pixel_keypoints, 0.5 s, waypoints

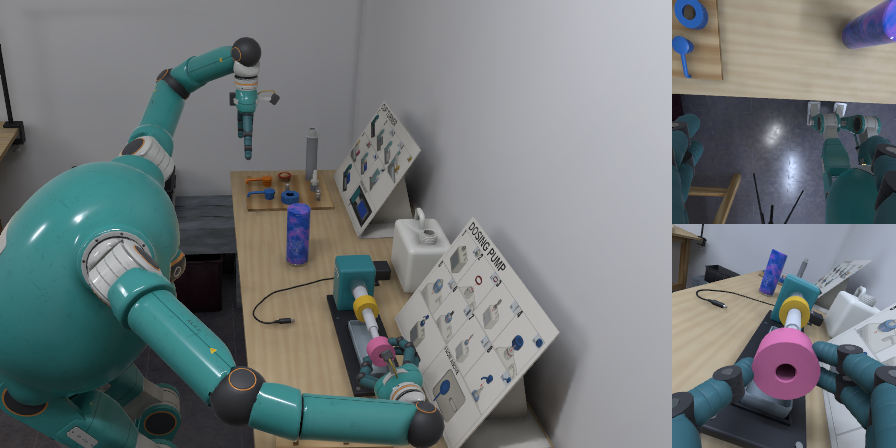R 89 254 1353, -22 -31 92, 89 -45 6, 41, tips 0 -29 144, 12 29 146, -12 29 146. L -231 -209 1803, -6 88 46, 16 47 -87, 126, tips 0 75 145, 12 -74 147, -12 -74 147. Base. Camera 938, 6 -88 -46

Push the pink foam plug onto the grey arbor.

R561744511534699509555685508t500526491i500478493m500480494 L410311500 B500500500
